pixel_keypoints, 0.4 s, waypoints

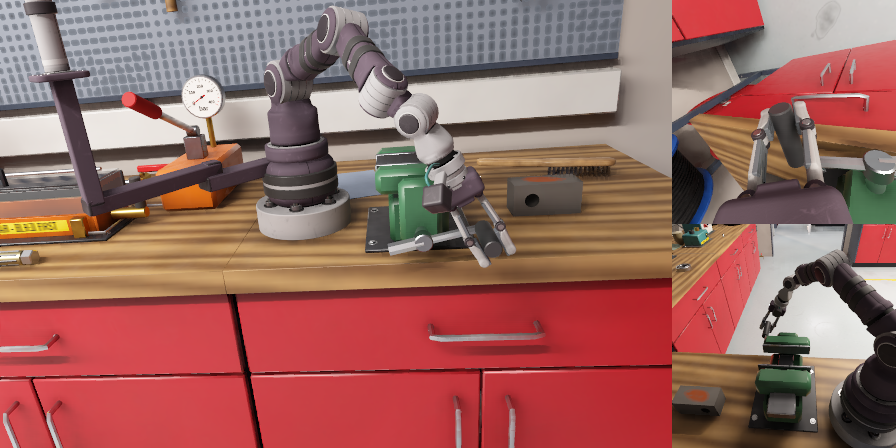R 193 29 616, 54 80 26, -84 48 27, 21. Camera 1201, -9 -93 -36

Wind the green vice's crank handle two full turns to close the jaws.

R584522555637626557622636548
